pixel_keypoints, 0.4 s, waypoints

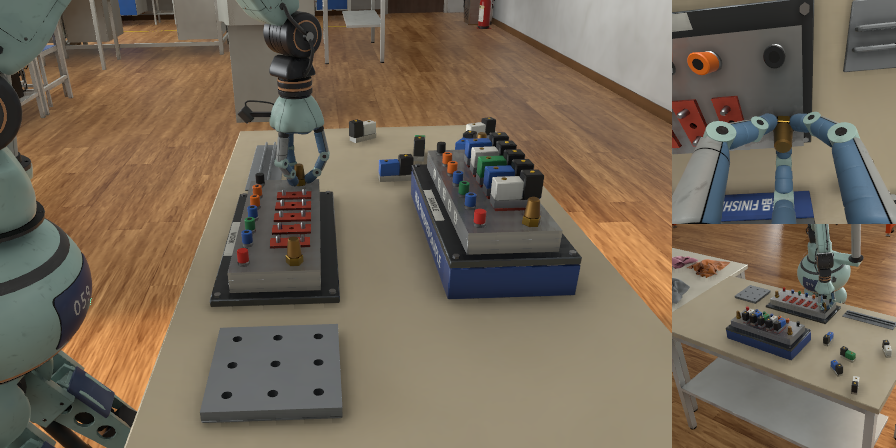R -67 -89 1116, 2 90 44, 55 -38 75, 17, tips 0 -17 146, 13 8 146, -14 8 146. Base. Camera 1294, -2 -90 -44

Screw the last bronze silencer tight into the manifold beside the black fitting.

R460330499458427507467424492t500512495i486492491m513492493
